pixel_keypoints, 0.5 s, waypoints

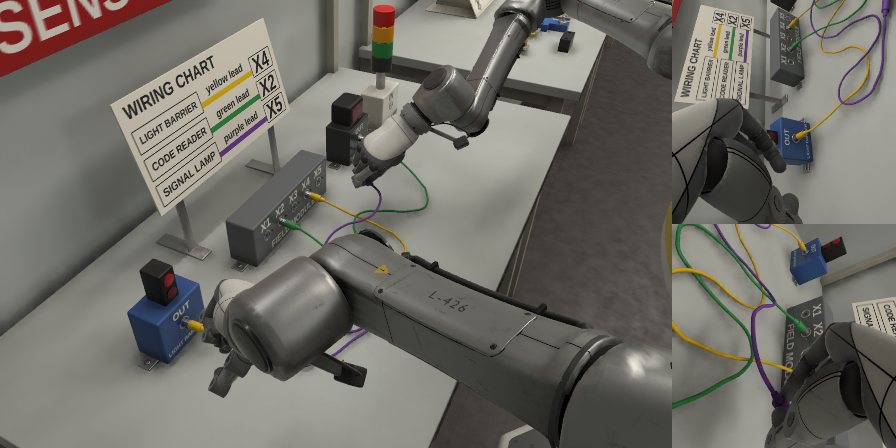R 58 -85 1167, -34 49 81, -75 38 -54, 0, tips 18 40 122, 18 65 123, 7 49 68, -11 46 61. L -130 157 668, -49 70 52, 5 62 -78, 12, tips 16 -31 122, 18 -71 124, 7 -47 80, -11 -44 71. Camera 731, 0 -78 -62

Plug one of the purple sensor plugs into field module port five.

R531381525507441511504446512t503519491i503482491m500500500r500499500 L430605500383720503386690498t500500500i500500500m500501500r500500500
